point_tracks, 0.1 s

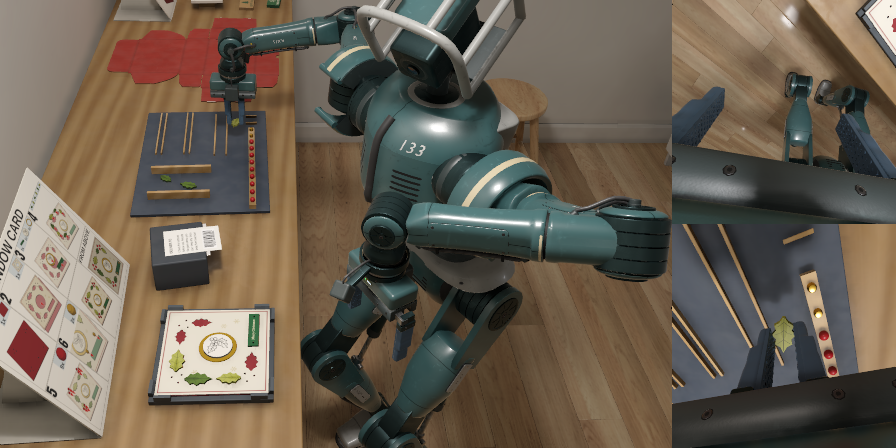R -259 -271 1858, -4 77 64, 100 3 2, 20. L 61 154 1094, -4 76 65, -53 -57 63, 110. Base. Camera 1084, 4 -76 -65
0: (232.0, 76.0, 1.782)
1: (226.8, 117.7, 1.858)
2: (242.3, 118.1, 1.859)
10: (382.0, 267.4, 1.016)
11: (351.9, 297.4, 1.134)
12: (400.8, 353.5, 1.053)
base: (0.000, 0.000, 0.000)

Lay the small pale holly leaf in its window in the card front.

0: (227.2, 76.5, 1.723)
1: (226.5, 119.7, 1.799)
2: (234.7, 119.3, 1.802)
10: (382.0, 267.6, 1.016)
11: (351.9, 297.5, 1.135)
12: (400.8, 353.6, 1.053)
